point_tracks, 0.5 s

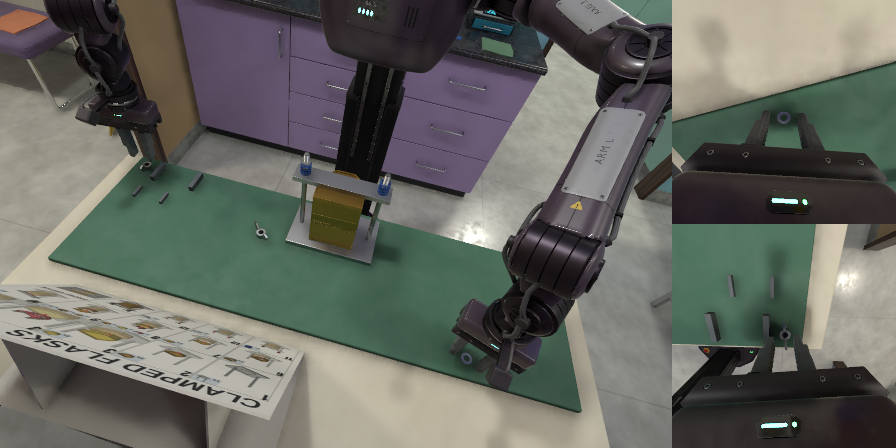R -423 -158 762, -12 62 77, -99 -17 -2, 27. L 230 228 606, -12 62 77, -82 -50 27, 40. Base. Camera 1466, 12 -62 -77
0: (121.1, 101.0, 0.669)
1: (151.3, 152.1, 0.762)
2: (129.8, 148.4, 0.762)
10: (502.1, 327.9, 0.513)
11: (452.3, 344.7, 0.614)
12: (484.3, 365.5, 0.598)
base: (0.000, 0.000, 0.000)

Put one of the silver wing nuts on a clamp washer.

0: (121.0, 101.1, 0.669)
1: (151.2, 152.2, 0.762)
2: (129.8, 148.5, 0.761)
10: (502.4, 327.6, 0.513)
11: (460.9, 349.9, 0.609)
12: (475.7, 359.5, 0.602)
